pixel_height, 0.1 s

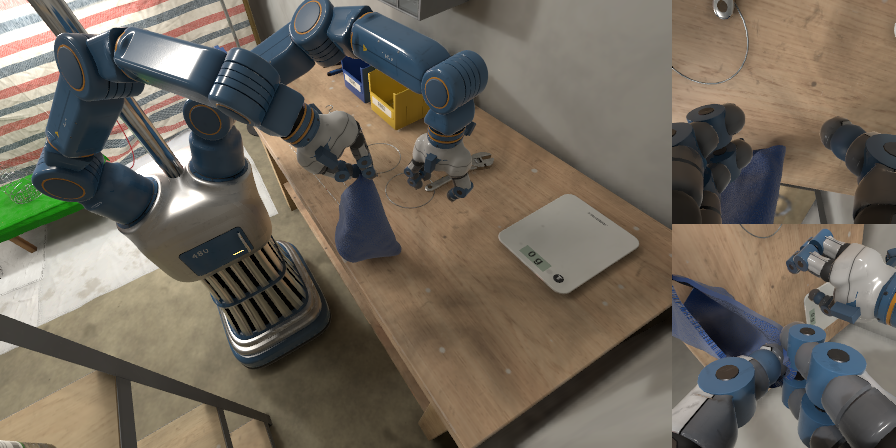R -13 378 399, 61 79 9, 78 -62 13, 0, tips 0 -8 116, 17 7 119, -17 7 119. L 134 498 451, 0 100 0, 72 1 -69, 50, tips 0 37 116, 15 -35 117, -15 -35 117. Camera 642, -12 80 59, 99 14 0

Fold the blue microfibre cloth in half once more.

R363150293500507497500t500516489i498489493m502489493 L436183143500500500501t500500500i500500500m500500500
